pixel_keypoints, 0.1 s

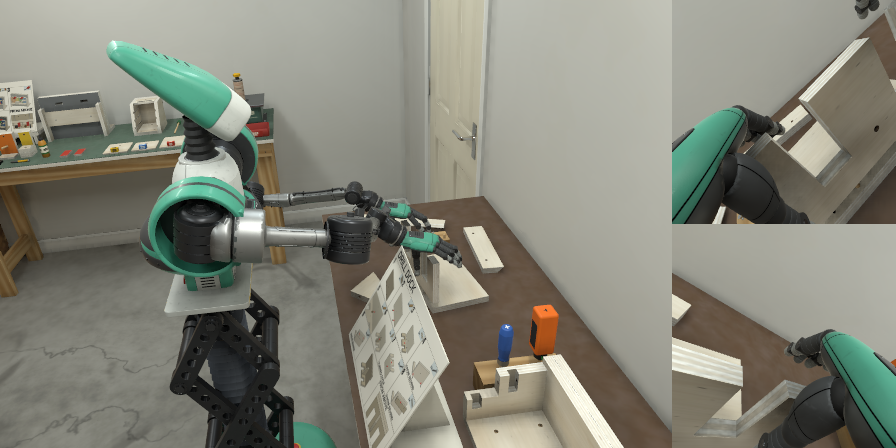R 276 115 1488, 42 82 38, 90 -32 -31, 96, tips 15 -12 123, 21 106 124, 4 106 125, -13 107 122, -28 104 102. L 227 42 1680, 42 82 39, -90 30 32, 96, tips 15 12 123, 21 -101 126, 4 -106 125, -12 -107 122, -28 -105 102. Base. Camera 971, -8 -88 -48

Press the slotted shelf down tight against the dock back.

R583518508580580507619562508t500500500 L558470500556526499589511501t499501500i500495498r500500500l500500500 B500500500
